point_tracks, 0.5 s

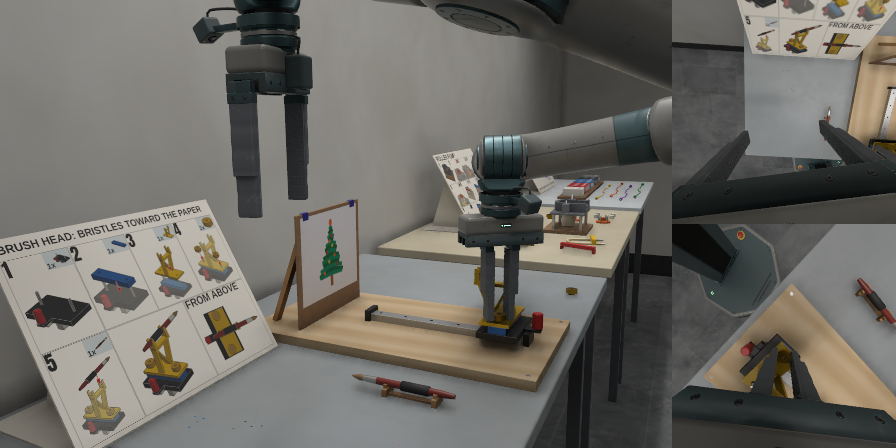R 273 147 1028, 3 98 18, -99 5 -12, 23. L -70 -31 714, 3 98 18, 31 -18 94, 128. Base. Camera 1214, -3 -98 -18
0: (499.0, 240.8, 1.007)
1: (510.0, 310.0, 1.031)
2: (485.3, 311.7, 1.026)
10: (270.5, 91.2, 0.693)
11: (298.3, 188.7, 0.783)
12: (247.2, 206.0, 0.644)
base: (0.000, 0.000, 0.000)

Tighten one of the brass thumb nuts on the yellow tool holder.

0: (498.7, 241.0, 1.004)
1: (512.9, 308.6, 1.035)
2: (482.0, 312.9, 1.020)
10: (270.5, 91.4, 0.693)
11: (298.2, 188.9, 0.783)
12: (247.2, 206.2, 0.644)
base: (0.000, 0.000, 0.001)
